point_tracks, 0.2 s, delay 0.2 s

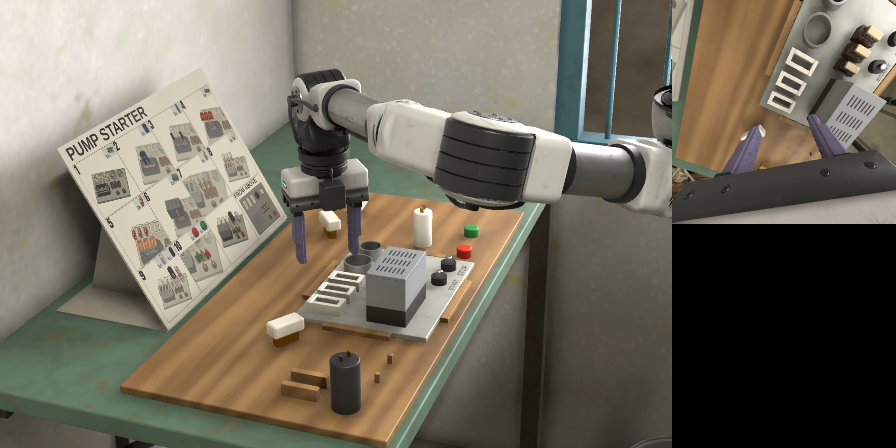R -12 35 1553, 4 91 42, 95 -16 26, 65. Camera 791, -3 -91 -41
0: (323.2, 168.1, 1.503)
1: (297.2, 252.9, 1.542)
2: (355.5, 243.0, 1.564)

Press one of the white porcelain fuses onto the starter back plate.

0: (280.0, 213.7, 1.465)
1: (258.2, 303.6, 1.492)
2: (310.7, 284.9, 1.536)
